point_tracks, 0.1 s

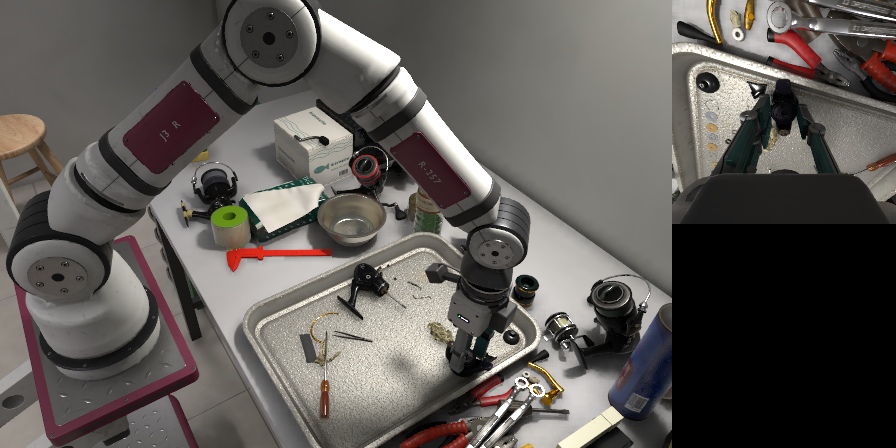R 198 197 815, -1 75 66, -67 48 -56, 32. Camera 722, 0 -75 -66
0: (478.8, 299.8, 0.736)
1: (473.4, 341.1, 0.829)
2: (455.2, 362.3, 0.800)

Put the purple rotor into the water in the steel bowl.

0: (479.0, 299.7, 0.735)
1: (471.5, 343.4, 0.826)
2: (457.5, 359.7, 0.803)
